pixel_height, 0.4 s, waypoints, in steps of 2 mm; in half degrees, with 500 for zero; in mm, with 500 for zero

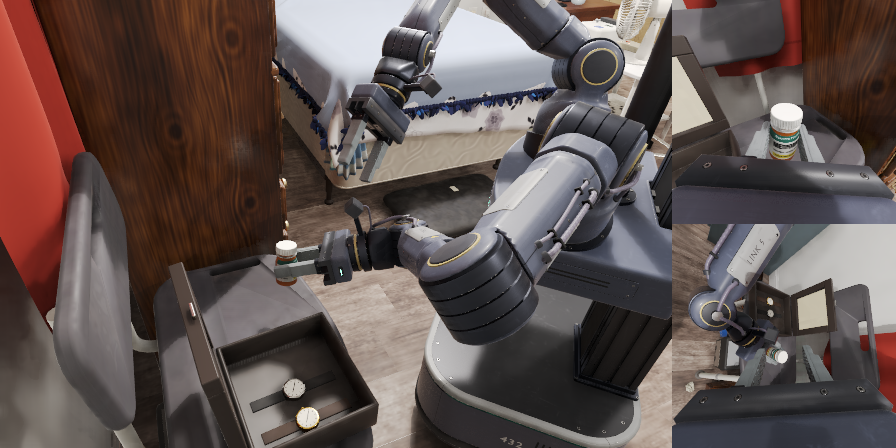R 41 368 654, -38 64 -67, -61 -72 -34, 52. L -81 540 605, -97 25 2, 8 21 98, 37. Camera 1154, 1 60 80, 100 -2 0

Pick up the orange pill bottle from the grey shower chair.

R353175388498506491500 L304265326461535500491
